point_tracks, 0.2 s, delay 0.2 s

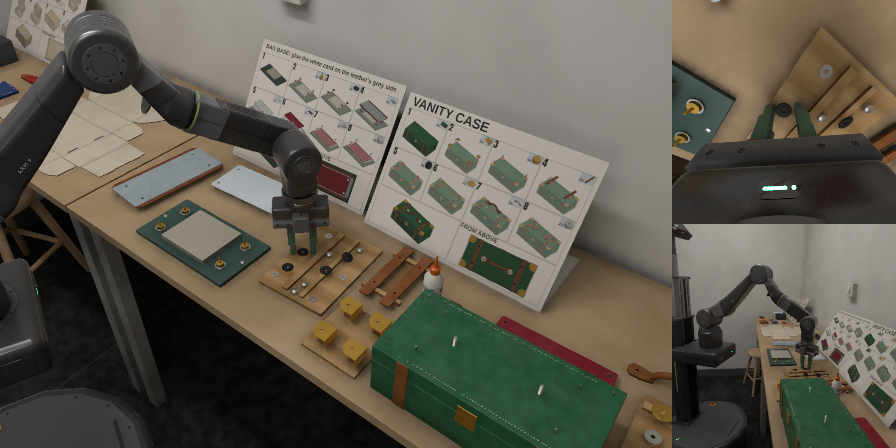R -69 49 1219, 1 77 64, 100 -4 4, 30. Base. Camera 834, 0 -77 -64
0: (299.2, 200.9, 1.142)
1: (289.9, 247.2, 1.217)
2: (313.7, 246.1, 1.220)
base: (0.000, 0.000, 0.000)

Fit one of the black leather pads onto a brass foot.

0: (299.2, 201.1, 1.142)
1: (292.2, 247.3, 1.217)
2: (311.2, 246.4, 1.219)
